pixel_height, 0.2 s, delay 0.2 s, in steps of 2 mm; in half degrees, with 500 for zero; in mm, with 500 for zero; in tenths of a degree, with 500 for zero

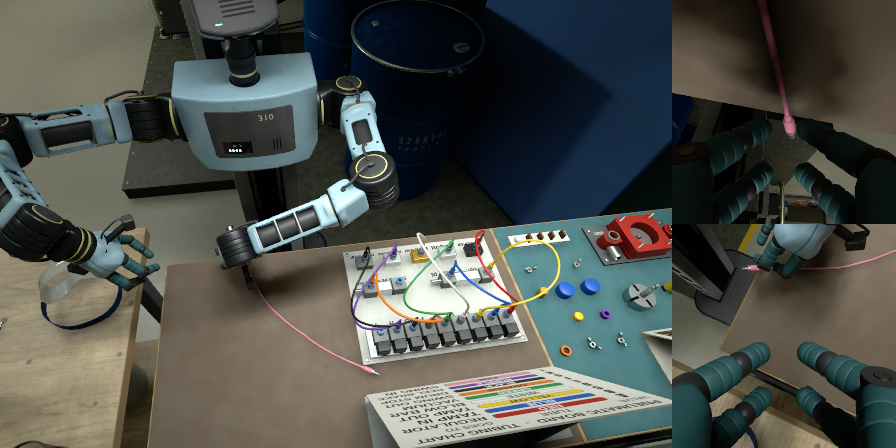R -367 708 385, 35 91 24, 56 0 -83, 18, tips 19 -17 131, 19 17 131, -19 17 131, -19 -17 131. L -221 864 510, -20 87 46, -91 1 -41, 16, tips 18 16 132, 19 -16 131, -19 -16 131, -19 16 131. Base. Camera 1786, 2 82 57, 100 -3 0

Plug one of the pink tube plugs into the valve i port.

R143265539500500500501t500500500i500500500m500500500r500500500 L238253445500500500484t500488497i500515496m500514496r500486496 B500500500
